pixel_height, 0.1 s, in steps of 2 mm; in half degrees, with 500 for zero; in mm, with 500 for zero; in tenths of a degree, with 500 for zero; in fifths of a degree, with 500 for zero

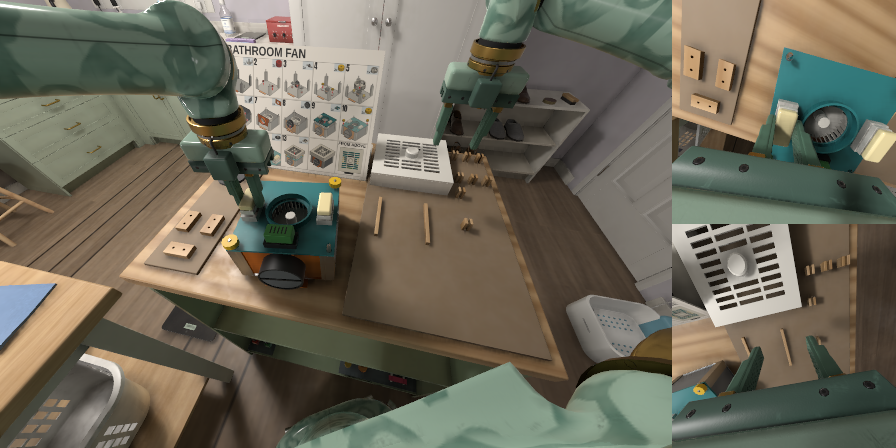R 237 232 411, 0 100 0, 98 0 -21, 60. L -155 280 293, 0 100 0, 100 0 -5, 23. Base. Head -17 50. Camera 1265, 0 77 64, 100 0 0

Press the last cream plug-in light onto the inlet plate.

R455139517 L250201489500500500477 B500500500
